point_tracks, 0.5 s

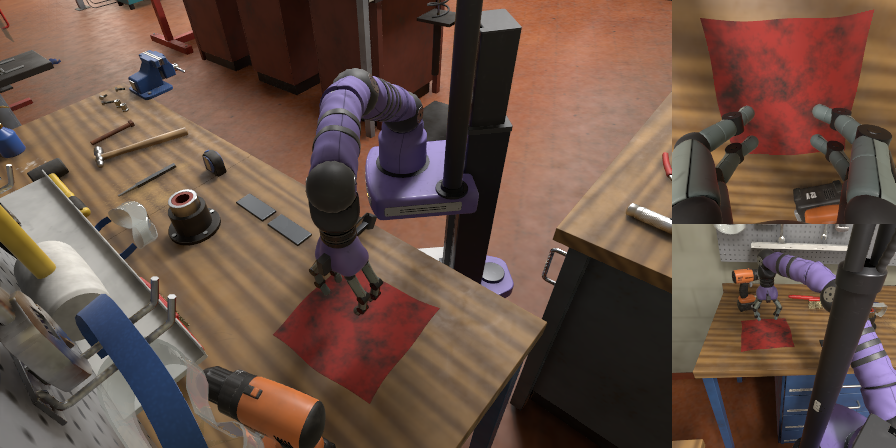R 21 128 800, 11 72 68, 77 37 -52, 59, tips 18 -38 146, 18 38 147, -18 38 147, -18 -38 147. Camera 1618, -11 -72 -68
0: (339.8, 247.3, 0.719)
1: (330.2, 281.9, 0.821)
2: (363.5, 301.4, 0.780)
3: (0.018, -0.038, 0.146)
4: (0.018, 0.038, 0.147)
5: (-0.018, 0.038, 0.147)
6: (-0.018, -0.038, 0.147)

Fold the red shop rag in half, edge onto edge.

0: (338.9, 250.3, 0.722)
1: (329.1, 284.4, 0.825)
2: (362.4, 304.2, 0.783)
3: (0.018, -0.039, 0.147)
4: (0.018, 0.039, 0.146)
5: (-0.018, 0.039, 0.146)
6: (-0.018, -0.039, 0.146)
